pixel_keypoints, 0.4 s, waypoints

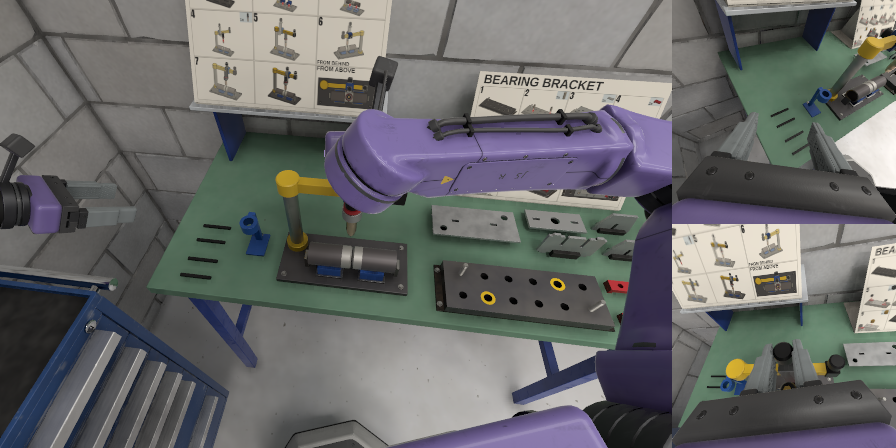R 34 -120 498, -1 -31 95, 100 -1 1, 26. L -390 -38 577, 55 -7 83, 72 55 -42, 70. Base. Head -11 52. Camera 644, 0 -61 -79

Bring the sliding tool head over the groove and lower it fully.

R533396493518385495531385495 L191470496293488497270447497 B500500500
